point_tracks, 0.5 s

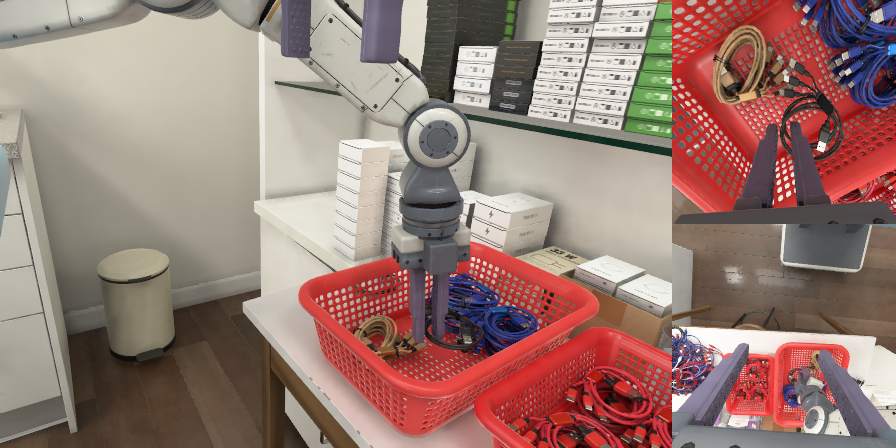R -2 -107 253, -5 93 36, -54 -33 78, 80. L 115 132 545, 6 93 36, 98 -12 14, 14. Camera 392, 5 -93 -36
0: (343.8, -234.8, 0.210)
1: (385.5, 36.7, 0.214)
2: (291.5, 37.2, 0.291)
10: (429.0, 240.6, 0.501)
11: (440.1, 326.9, 0.547)
12: (414.1, 331.0, 0.542)

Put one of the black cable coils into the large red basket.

0: (343.5, -235.3, 0.210)
1: (385.2, 36.3, 0.213)
2: (291.3, 36.9, 0.291)
10: (424.8, 250.7, 0.510)
11: (439.2, 335.8, 0.552)
12: (415.8, 338.3, 0.553)
